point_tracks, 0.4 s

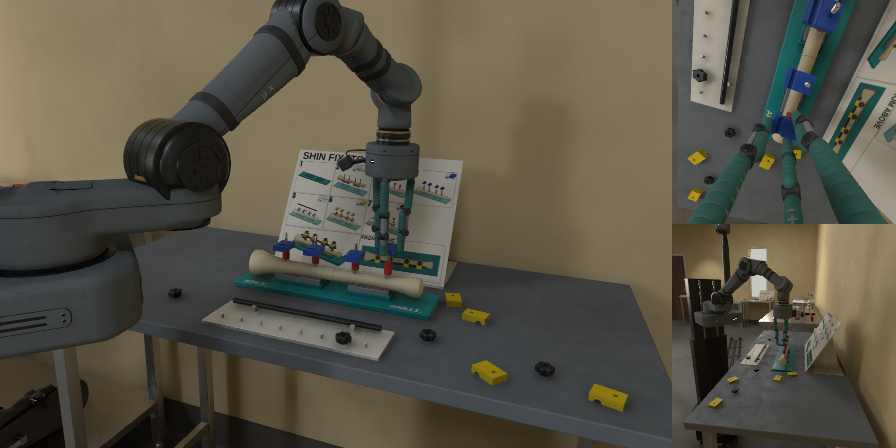R 102 41 1012, -3 97 26, -62 -22 75, 35. Base. Camera 1273, 2 -97 -26
0: (389.8, 183.8, 0.981)
1: (396.5, 247.4, 0.992)
2: (377.0, 240.4, 1.033)
base: (0.000, 0.000, 0.000)

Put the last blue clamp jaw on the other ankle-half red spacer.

0: (388.9, 188.7, 0.984)
1: (394.3, 251.6, 0.998)
2: (377.6, 245.4, 1.033)
